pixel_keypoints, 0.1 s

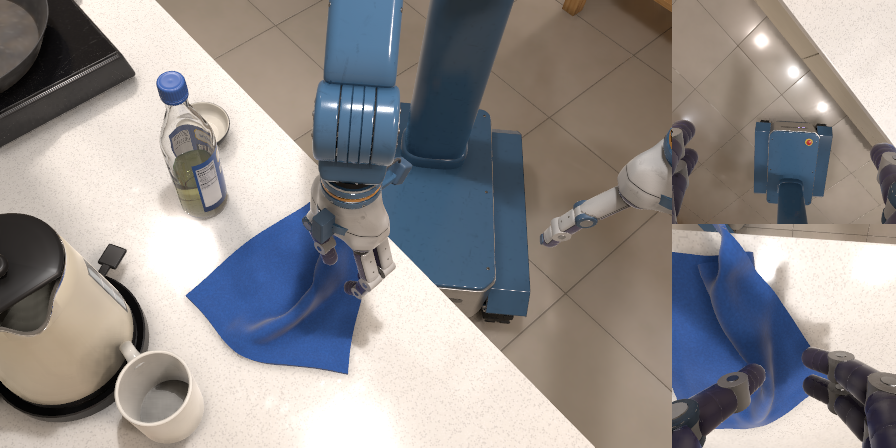R 10 49 752, -3 58 81, 71 59 -39, 27, tips 0 -23 146, 12 21 147, -12 22 146. L 296 18 665, -2 51 86, -100 -8 3, 126, tips 0 75 145, 12 -74 147, -12 -74 147. Camera 765, 2 -50 -86

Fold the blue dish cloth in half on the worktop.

R507533497483602493503645492t500500500i500500500m500500500 L842424500716515500856532500
